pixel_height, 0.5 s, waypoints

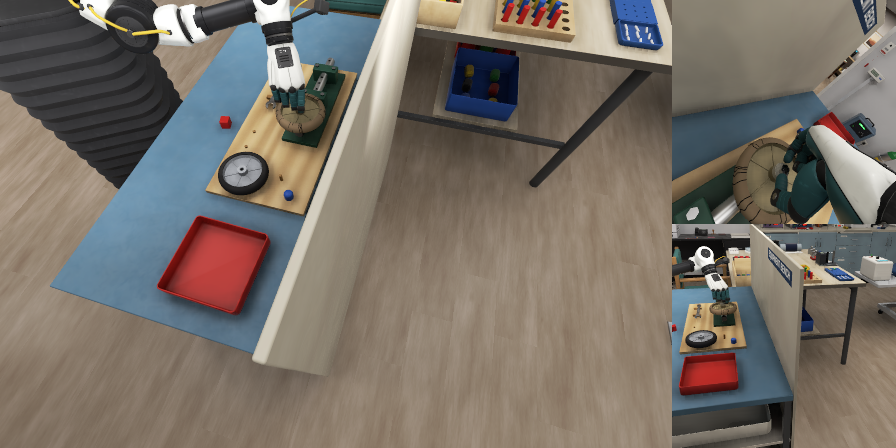R -102 538 599, 1 100 1, 21 0 -98, 8, tips 18 31 106, 18 63 108, 6 43 74, -10 40 66, -21 39 59. Base. Camera 647, -2 89 45, 100 2 0

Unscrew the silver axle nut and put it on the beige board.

R298105110500554501501t500500500i500500500m500500500r500500500l500500500 B500500500
